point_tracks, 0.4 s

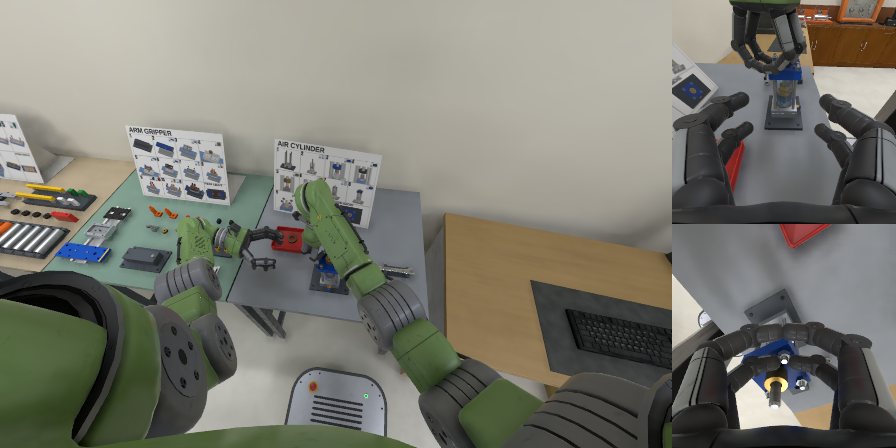R -53 85 794, 0 59 81, 57 -66 48, 0, tips 18 -7 130, 18 5 130, -18 12 130, -18 -12 130. L -193 86 780, 96 26 13, -14 80 -58, 72, tips 18 44 147, 18 -44 147, -18 -43 147, -18 44 146. Base. Camera 843, 0 -59 -81
0: (316.5, 228.0, 0.697)
1: (316.8, 251.3, 0.789)
2: (320.5, 246.9, 0.799)
3: (0.018, -0.007, 0.130)
4: (0.018, 0.005, 0.130)
5: (-0.018, 0.012, 0.130)
6: (-0.018, -0.012, 0.130)
10: (236.6, 240.5, 0.765)
11: (270.2, 263.1, 0.753)
12: (278.5, 238.0, 0.807)
13: (0.018, 0.044, 0.147)
14: (0.018, -0.044, 0.147)
15: (-0.018, -0.043, 0.147)
16: (-0.018, 0.044, 0.146)
base: (0.000, 0.000, 0.000)

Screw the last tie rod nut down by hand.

0: (320.2, 226.2, 0.701)
1: (319.0, 248.2, 0.797)
2: (324.9, 246.7, 0.800)
3: (0.018, -0.002, 0.127)
4: (0.018, -0.003, 0.125)
5: (-0.018, 0.001, 0.125)
6: (-0.018, -0.002, 0.125)
10: (236.6, 240.5, 0.765)
11: (270.3, 263.0, 0.753)
12: (278.5, 238.0, 0.807)
15: (-0.018, -0.044, 0.147)
16: (-0.018, 0.044, 0.147)
